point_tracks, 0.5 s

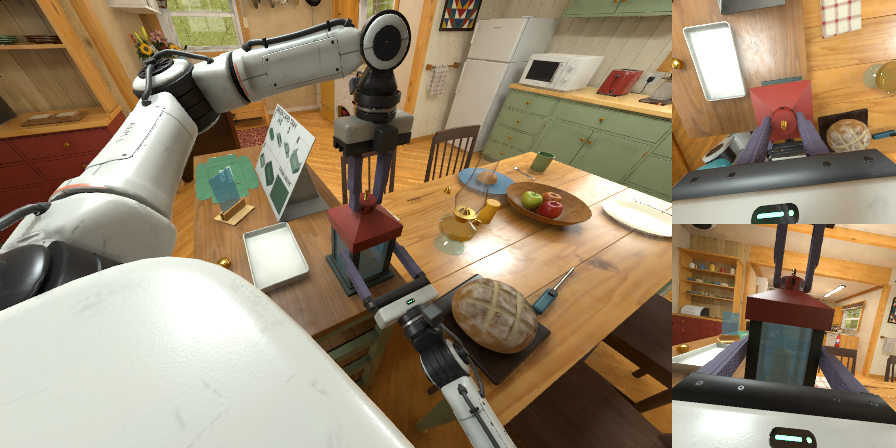R 75 55 528, -43 -71 55, 90 -29 33, 112. L 63 -49 470, 0 75 66, 90 -29 34, 46. Base. Head 45 41. Camera 500, 0 -75 -66
0: (396.3, 291.1, 0.462)
1: (341.9, 255.6, 0.507)
2: (389.7, 237.5, 0.550)
10: (371.0, 143.2, 0.391)
11: (378.0, 195.6, 0.481)
12: (351.1, 203.7, 0.459)
base: (0.000, 0.000, 0.000)
head: (0.780, 0.722)

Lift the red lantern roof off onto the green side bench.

0: (396.3, 291.1, 0.462)
1: (343.2, 255.0, 0.508)
2: (388.5, 237.9, 0.549)
10: (371.4, 134.8, 0.381)
11: (376.5, 190.4, 0.470)
12: (353.2, 197.3, 0.451)
head: (0.779, 0.721)
